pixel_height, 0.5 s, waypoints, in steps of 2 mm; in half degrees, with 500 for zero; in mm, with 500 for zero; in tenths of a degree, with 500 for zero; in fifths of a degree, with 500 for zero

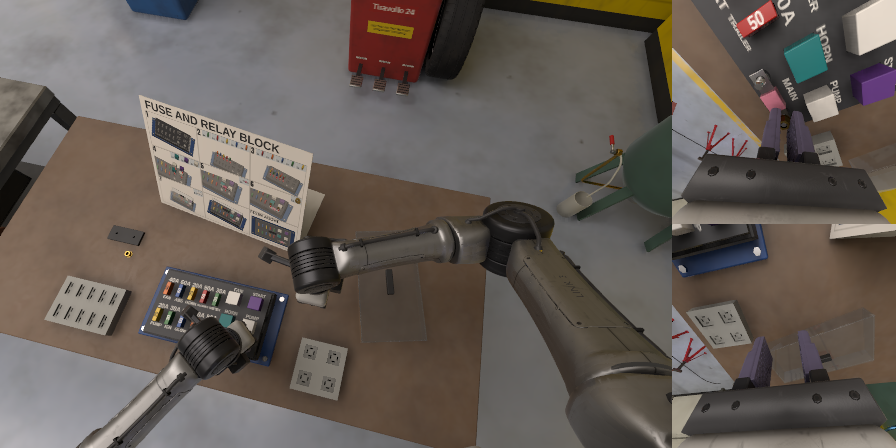R -35 656 119, 0 100 0, 22 0 98, 35. L -210 736 1, 0 100 0, 76 0 65, 12. Base. Head -11 69. Camera 1659, 0 93 36, 100 0 0

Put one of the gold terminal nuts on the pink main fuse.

R319285502500500500500 L238347461500636500488 B500500500 E500500
